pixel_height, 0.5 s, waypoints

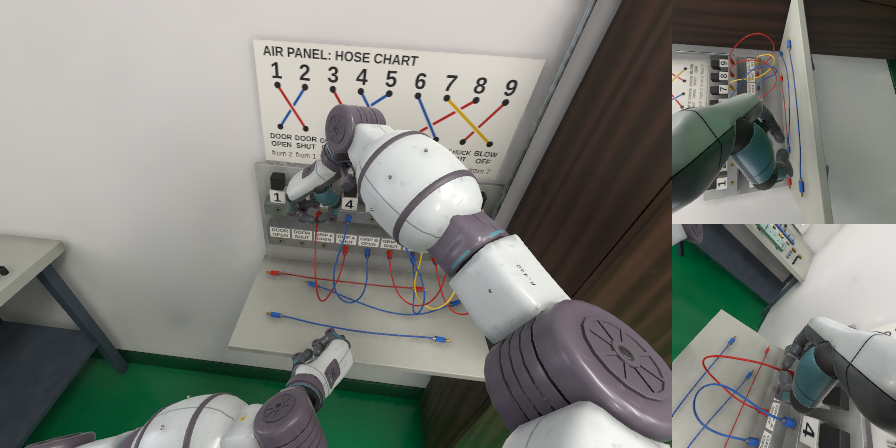R -22 449 567, 22 96 16, -96 18 22, 0, tips 25 44 133, 27 71 136, 8 56 78. L -23 637 358, -39 60 70, -84 8 -54, 3, tips 24 -42 133, 26 -75 136, 9 -54 93. Base. Camera 708, 3 63 78, 100 -4 0

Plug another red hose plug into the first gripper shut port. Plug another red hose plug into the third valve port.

R321226213493502500500t501507497i502491495m500500501 L312348068501497504500t500500500i500499500m500500500 B500500500
